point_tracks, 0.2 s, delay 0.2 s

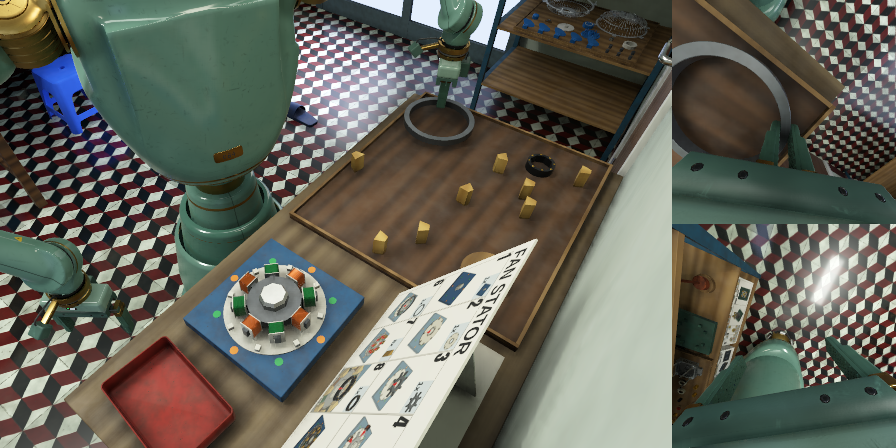R -477 204 911, -1 66 75, -100 -2 0, 110. L 260 -305 1113, -1 64 77, 23 -74 63, 12. Base. Camera 1491, 1 -66 -75
0: (72.7, 292.2, 0.820)
1: (130.3, 325.1, 0.911)
2: (65.8, 323.7, 0.911)
10: (450.4, 53.8, 1.021)
11: (441.2, 95.4, 1.123)
12: (440.1, 103.0, 1.103)
base: (0.000, 0.000, 0.000)

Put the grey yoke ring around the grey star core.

0: (72.5, 292.4, 0.821)
1: (130.1, 325.2, 0.911)
2: (65.6, 323.9, 0.911)
10: (451.2, 48.6, 1.013)
11: (441.6, 92.1, 1.112)
12: (440.8, 98.1, 1.096)
